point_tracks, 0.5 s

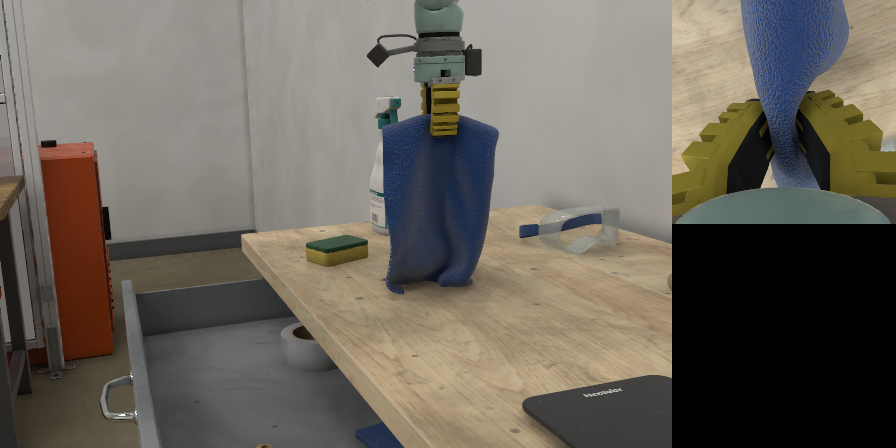R 145 -135 1043, 4 98 21, -11 -20 97, 8. Camera 1233, -3 -98 -21
0: (438.0, 38.3, 1.017)
1: (441.3, 127.3, 1.029)
2: (436.2, 125.8, 1.056)

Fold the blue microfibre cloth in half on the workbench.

0: (388.3, 38.9, 0.979)
1: (395.5, 131.2, 0.992)
2: (384.2, 130.0, 1.015)
